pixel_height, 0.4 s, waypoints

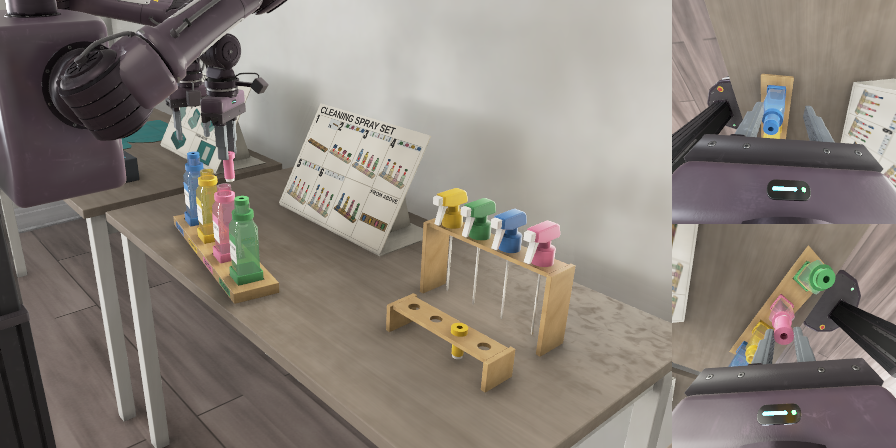R -229 406 1322, 1 100 -1, -30 -1 -96, 27. L -358 443 1595, 0 100 -1, 88 0 47, 58. Base. Camera 679, 0 40 92, 100 0 0

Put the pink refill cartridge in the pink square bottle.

R220152265501501501490 L192132237501500500500 B500501500
